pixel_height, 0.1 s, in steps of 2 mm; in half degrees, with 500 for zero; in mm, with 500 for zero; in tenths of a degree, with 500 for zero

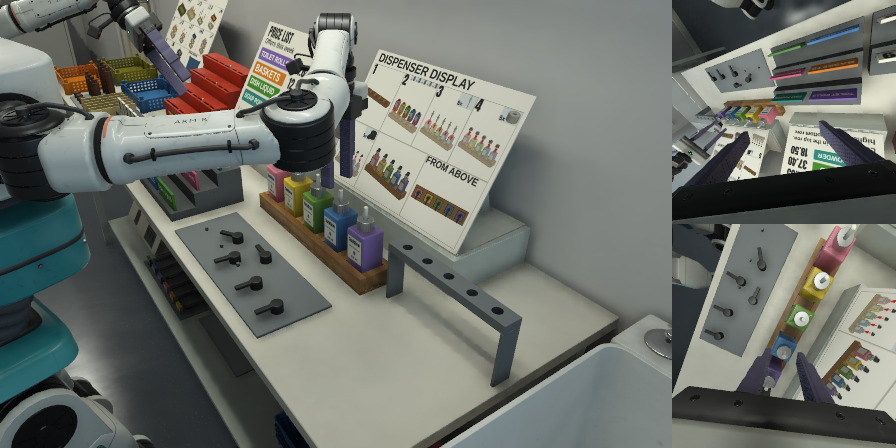R 0 442 920, 1 100 0, 62 0 79, 46. L -356 355 1237, 59 77 -22, -32 48 81, 128. Base. Camera 1445, 0 51 86, 100 0 0

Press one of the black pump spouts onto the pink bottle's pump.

R338184494500484500500 L181082545 B500500500
